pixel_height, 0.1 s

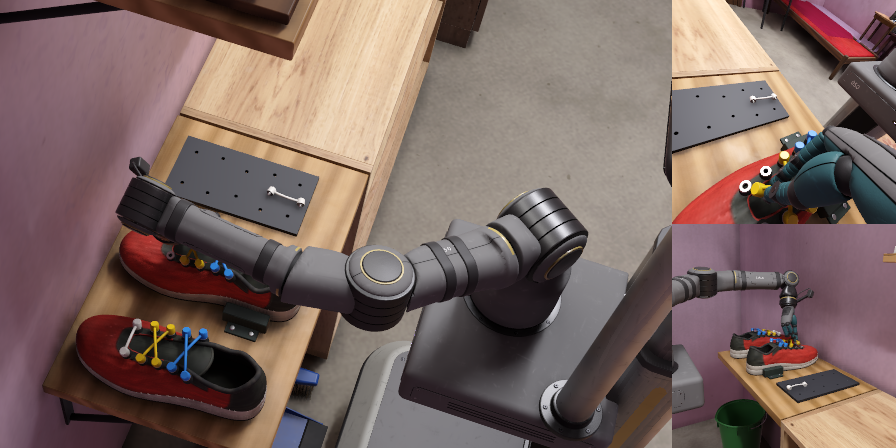R -64 1414 877, -27 93 24, 95 23 21, 0, tips 13 34 106, 13 46 106, 5 37 58. Base. Camera 1515, 9 84 54, 99 -11 0

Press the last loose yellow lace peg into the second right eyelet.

R193232102510523502501t500507498i501492498m500500500 B500500500
